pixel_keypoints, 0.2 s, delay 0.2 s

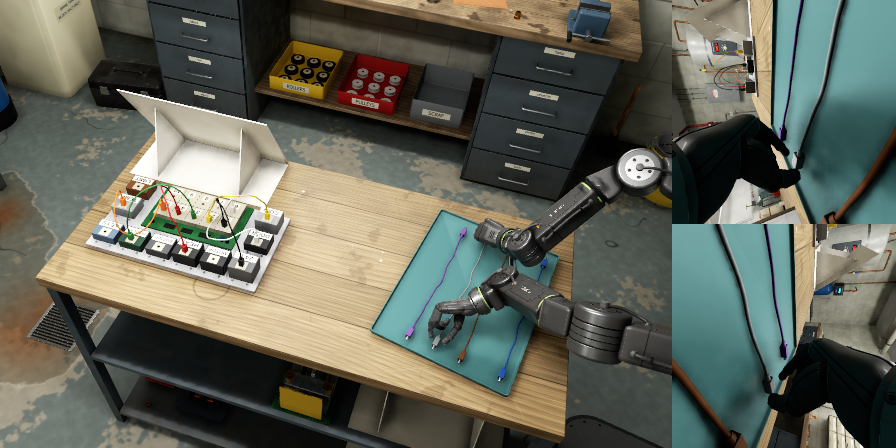R 407 35 1593, 29 2 96, -89 -37 27, 11, tips 12 22 104, 13 56 105, 6 37 62, -8 34 55, -18 33 50. L 237 262 1380, -38 92 10, 87 39 -31, 11, tips 13 -23 105, 13 -56 105, 5 -36 62, -8 -34 55, -18 -33 50. Base. Camera 1214, 5 -67 -74

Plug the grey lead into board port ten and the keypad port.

R647524505657527504642519506t500500500i500500500r499500500l500500500 L620601506t500500499i500500500m500500500r500501500l500500500 B500500500
